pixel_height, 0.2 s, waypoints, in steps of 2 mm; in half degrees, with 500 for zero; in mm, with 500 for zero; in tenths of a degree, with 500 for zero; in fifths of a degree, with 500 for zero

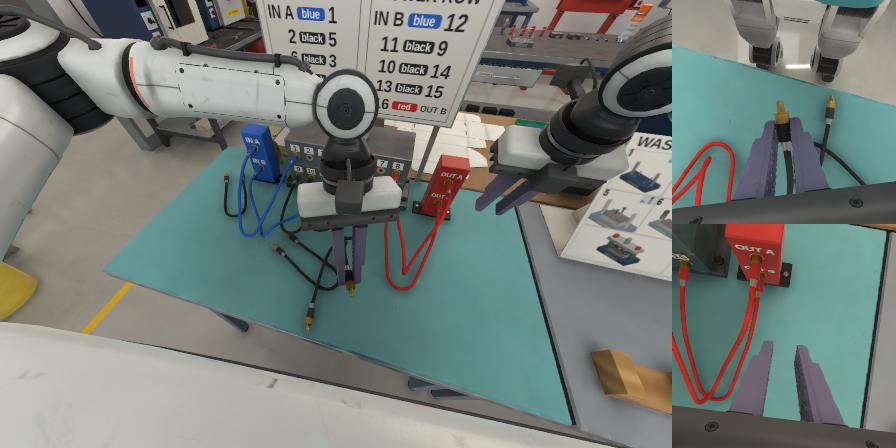R 297 314 292, 8 96 28, 96 0 -28, 25. L 22 354 167, 4 96 -29, -99 0 -13, 15. Base. Head 10 52. Camera 1362, 0 79 62, 100 0 0

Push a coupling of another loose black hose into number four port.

R490204524 L350265514500489502485 E500500
